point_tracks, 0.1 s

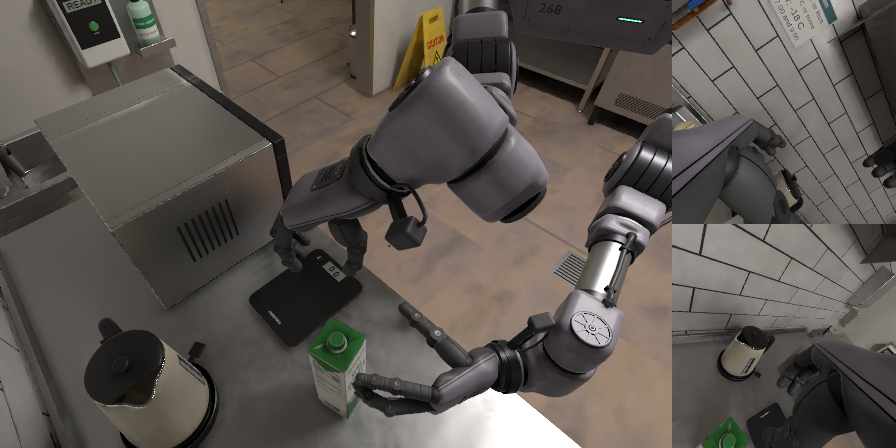R -15 44 472, 5 67 74, -97 -16 21, 46, tips 15 16 124, 23 78 126, 5 78 125, -14 78 122, -35 79 109. L 65 156 525, -85 -42 32, 53 -65 55, 96, tips 15 12 123, 26 -105 124, 5 -106 125, -16 -106 122, -40 -102 103. Base. Camera 812, -5 -67 -74
0: (312.9, 184.3, 0.383)
1: (349.9, 266.4, 0.465)
2: (294.9, 256.0, 0.479)
3: (0.015, 0.016, 0.124)
4: (0.023, 0.078, 0.126)
5: (0.005, 0.078, 0.125)
6: (-0.014, 0.078, 0.122)
7: (-0.035, 0.079, 0.109)
10: (475.2, 396.2, 0.486)
11: (405.4, 309.7, 0.557)
12: (363.6, 383.1, 0.493)
13: (0.015, 0.012, 0.123)
14: (0.026, -0.105, 0.124)
15: (0.005, -0.106, 0.125)
16: (-0.016, -0.106, 0.122)
17: (-0.040, -0.102, 0.103)
base: (0.000, 0.000, 0.000)

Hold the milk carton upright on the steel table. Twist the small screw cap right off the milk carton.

0: (314.8, 200.2, 0.399)
1: (350.4, 276.9, 0.481)
2: (296.9, 266.5, 0.494)
10: (471.7, 402.2, 0.502)
11: (404.2, 317.3, 0.572)
12: (363.6, 389.5, 0.509)
